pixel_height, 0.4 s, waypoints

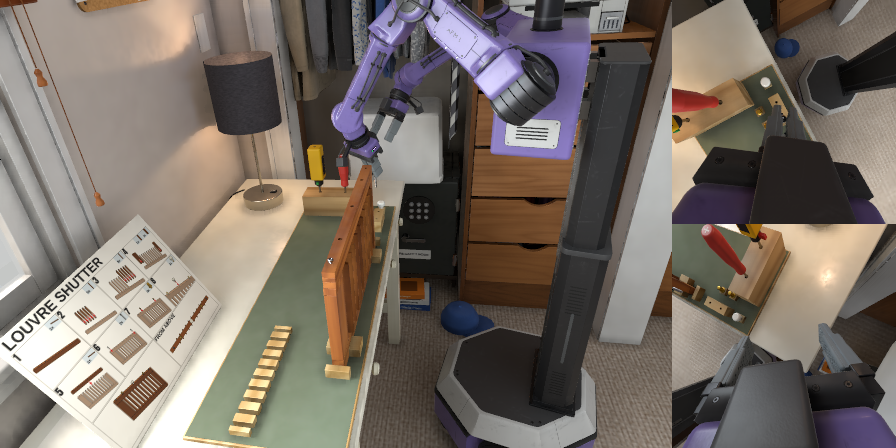R 107 544 1509, -50 81 -32, -43 10 90, 94. L 67 548 1229, 34 88 32, 65 3 -76, 10. Base. Camera 746, -4 50 86, 100 9 0

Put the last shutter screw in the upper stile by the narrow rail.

R380134202 L367143309504477495490 B500500500
